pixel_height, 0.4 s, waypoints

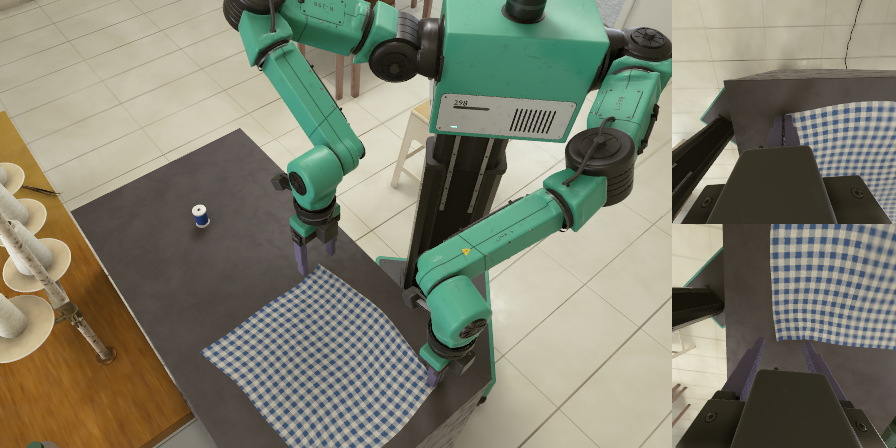R -38 825 567, -1 100 0, -74 -1 -67, 56. L 162 859 351, 0 100 0, -74 0 -67, 2. Camera 872, 0 79 62, 100 0 0

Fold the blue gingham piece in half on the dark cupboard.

R321250063500500500500 L434377009500500500499
